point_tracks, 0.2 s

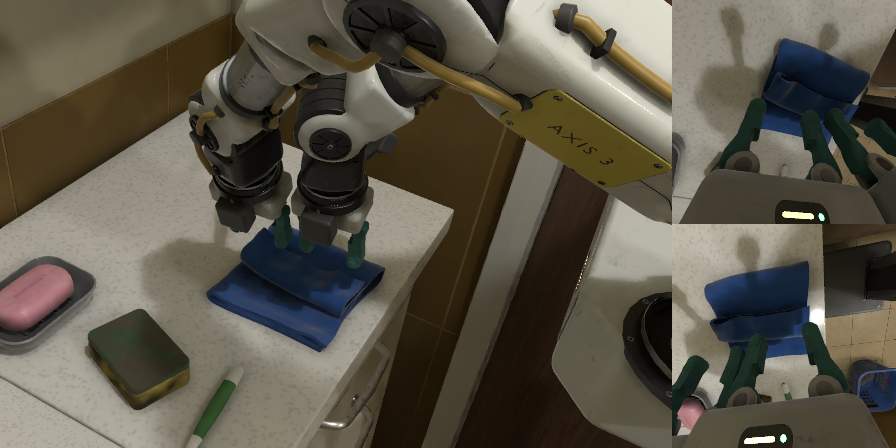R -4 24 776, -1 61 79, 92 31 -22, 40. L -84 2 787, 2 52 85, 92 32 -22, 40. Camera 1456, 13 -78 -61
0: (331.8, 171.2, 0.681)
1: (306.0, 236.2, 0.782)
2: (356.4, 253.3, 0.769)
10: (244.7, 160.3, 0.685)
11: (283.5, 233.5, 0.781)
12: (235.0, 216.5, 0.794)

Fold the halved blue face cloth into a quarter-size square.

0: (349.6, 118.4, 0.686)
1: (316.6, 197.0, 0.780)
2: (368.6, 210.9, 0.770)
10: (242.8, 135.7, 0.646)
11: (277.9, 224.6, 0.736)
12: (224.6, 209.7, 0.746)
